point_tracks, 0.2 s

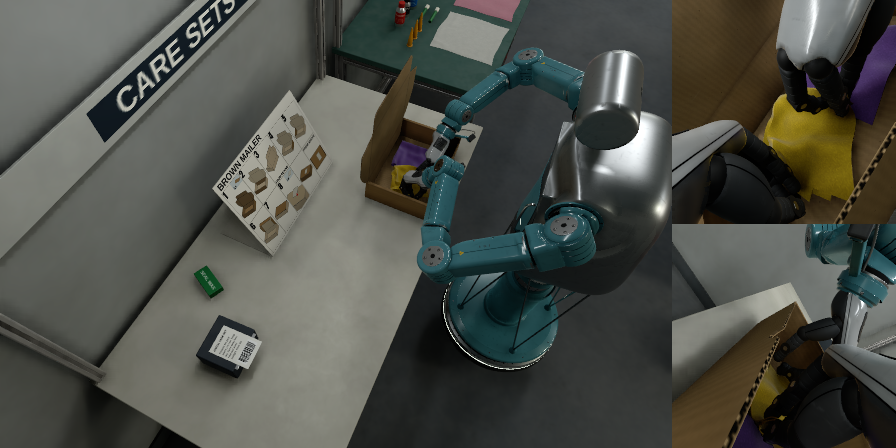R 292 -177 1515, -37 55 75, -42 62 -66, 0, tips 13 36 125, 22 50 126, 1 52 126. L 254 -91 1469, 4 62 78, 76 49 -42, 5, tips 15 -37 124, 21 -56 125, 4 -56 125. Base. Camera 1228, 0 -52 -85
0: (440.6, 146.7, 1.425)
1: (422.2, 169.0, 1.522)
2: (420.5, 172.3, 1.509)
3: (0.013, 0.036, 0.125)
4: (0.022, 0.050, 0.126)
5: (0.001, 0.052, 0.126)
10: (416.3, 169.0, 1.375)
11: (415.6, 196.9, 1.464)
12: (409.3, 193.4, 1.474)
13: (0.015, -0.037, 0.124)
14: (0.021, -0.056, 0.125)
15: (0.004, -0.056, 0.125)
base: (0.000, 0.000, 0.000)

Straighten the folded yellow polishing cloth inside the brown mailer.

0: (440.8, 146.0, 1.422)
1: (422.4, 168.5, 1.519)
2: (420.6, 171.7, 1.506)
3: (0.016, 0.046, 0.120)
4: (0.021, 0.050, 0.124)
5: (0.004, 0.055, 0.124)
10: (416.7, 162.5, 1.349)
11: (416.8, 191.9, 1.436)
12: (408.5, 187.2, 1.450)
13: (0.015, -0.033, 0.125)
14: (0.022, -0.061, 0.126)
15: (0.004, -0.060, 0.125)
